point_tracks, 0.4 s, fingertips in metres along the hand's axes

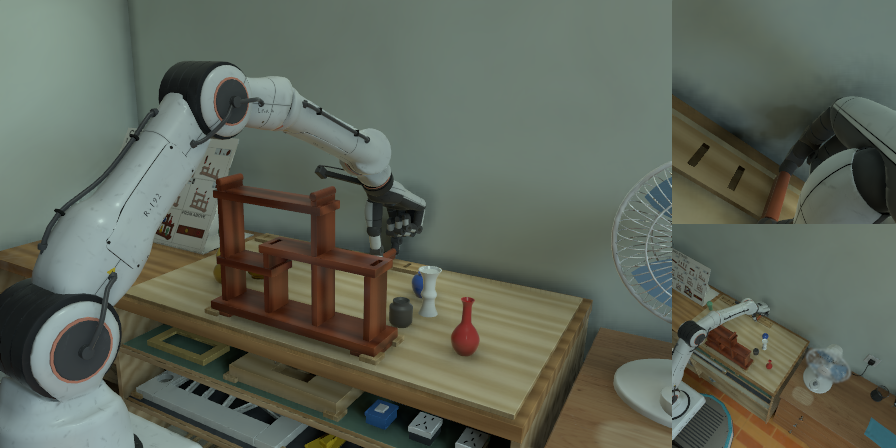R 117 63 1353, 3 94 33, 54 -29 79, 33, tips 21 28 177, 21 103 178, 9 62 94, -14 58 84, -30 57 75. Base. Camera 475, 0 -96 -28
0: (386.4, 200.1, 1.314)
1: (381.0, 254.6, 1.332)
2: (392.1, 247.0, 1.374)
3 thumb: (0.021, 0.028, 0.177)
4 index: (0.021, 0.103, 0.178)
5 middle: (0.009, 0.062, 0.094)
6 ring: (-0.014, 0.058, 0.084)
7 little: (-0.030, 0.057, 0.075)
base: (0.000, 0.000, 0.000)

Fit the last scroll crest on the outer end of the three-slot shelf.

0: (386.3, 184.5, 1.303)
1: (382.5, 238.7, 1.327)
2: (390.5, 233.4, 1.357)
3 thumb: (0.024, 0.062, 0.168)
4 index: (0.026, 0.069, 0.169)
5 middle: (0.009, 0.064, 0.090)
6 ring: (-0.014, 0.059, 0.080)
7 little: (-0.030, 0.058, 0.073)
